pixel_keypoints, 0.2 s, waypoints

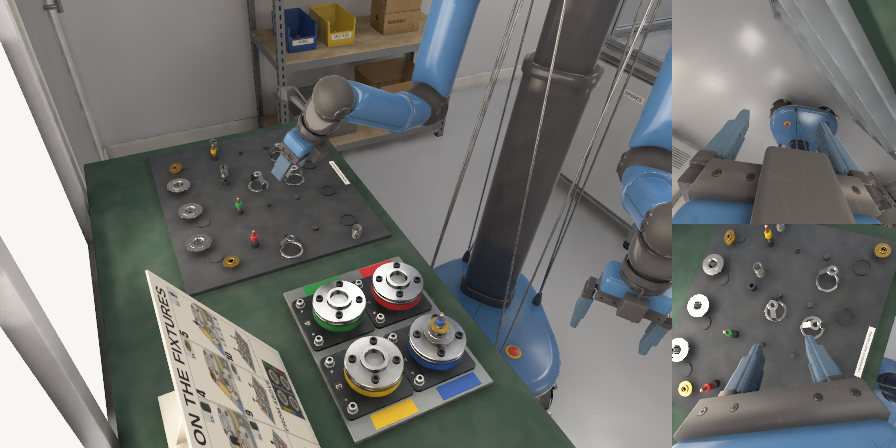R -98 -124 1051, -42 44 79, 60 -52 61, 58. L 447 174 812, -2 75 66, -87 -34 36, 94. Base. Camera 704, 2 -75 -66

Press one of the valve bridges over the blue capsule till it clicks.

R464343542434401546461381539 L802583500
